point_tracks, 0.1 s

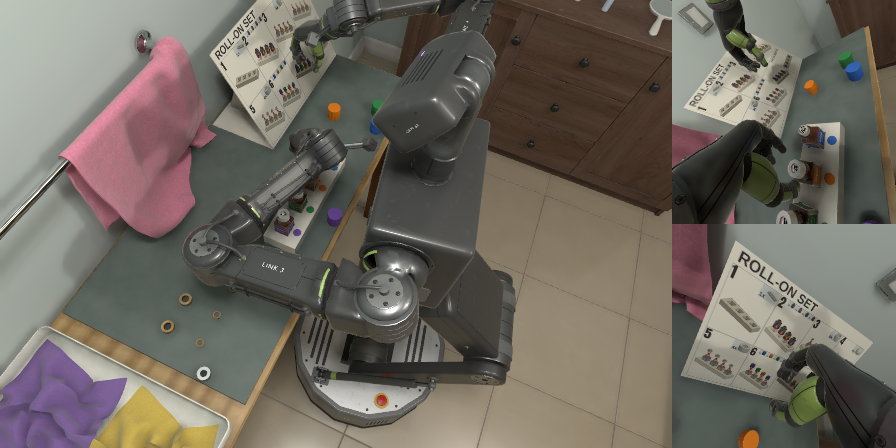R -71 -411 1209, -6 50 87, -77 -57 28, 33, tips 15 23 124, 23 71 125, 6 71 125, -10 41 66, -21 39 60. L -59 -149 1140, -15 46 87, 25 87 -42, 28, tips 15 -17 124, 15 -76 125, 6 -43 74, -10 -41 66, -21 -39 59. Base. Camera 1836, 6 -49 -87
0: (307.6, 21.2, 1.105)
1: (315.0, 66.9, 1.202)
2: (299.4, 56.9, 1.217)
3: (0.015, 0.023, 0.124)
4: (0.023, 0.071, 0.125)
5: (0.006, 0.071, 0.125)
6: (-0.010, 0.041, 0.066)
7: (-0.021, 0.039, 0.060)
10: (316.2, 129.2, 1.035)
11: (312.6, 169.0, 1.130)
12: (308.1, 152.8, 1.150)
13: (0.015, -0.017, 0.124)
14: (0.015, -0.076, 0.125)
15: (0.006, -0.043, 0.074)
16: (-0.010, -0.041, 0.066)
17: (-0.021, -0.039, 0.059)
base: (0.000, 0.000, 0.000)

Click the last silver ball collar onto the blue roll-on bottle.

4: (0.024, 0.070, 0.125)
5: (0.006, 0.071, 0.126)
6: (-0.010, 0.041, 0.065)
7: (-0.021, 0.039, 0.059)
10: (315.4, 129.2, 1.034)
11: (311.8, 169.1, 1.128)
12: (307.4, 152.8, 1.148)
16: (-0.010, -0.041, 0.065)
17: (-0.021, -0.039, 0.058)
